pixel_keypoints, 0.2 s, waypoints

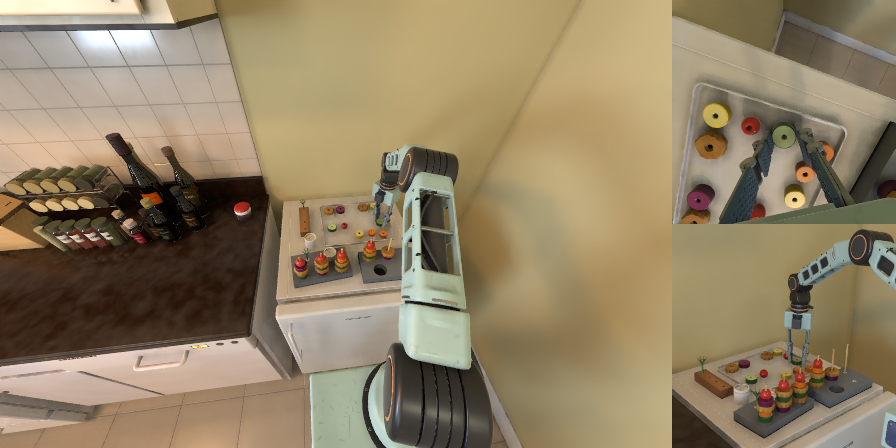R 196 -19 978, 0 70 72, 66 54 -52, 37. Base. Camera 717, 0 -70 -72

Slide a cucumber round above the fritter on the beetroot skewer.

R549454474541483474549491480 B500500500
